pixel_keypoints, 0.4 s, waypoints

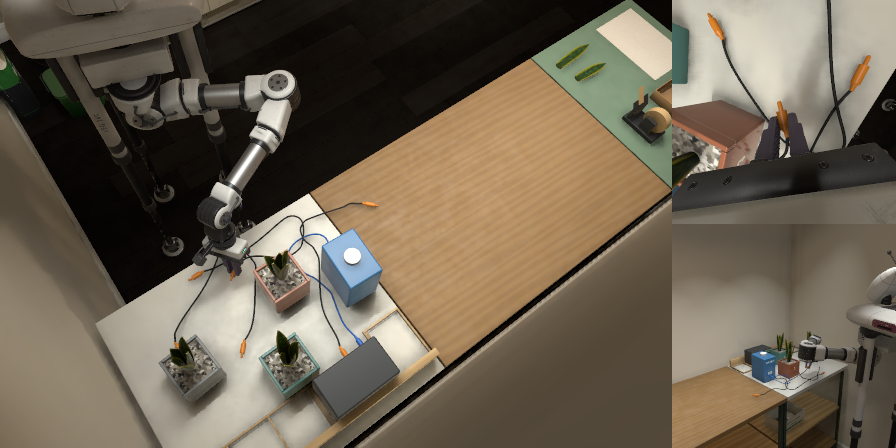R -275 123 1473, 7 67 74, -92 -25 31, 13. Base. Camera 1465, 4 -42 -91

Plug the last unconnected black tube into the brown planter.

R387500506410541505403544500 B500500500
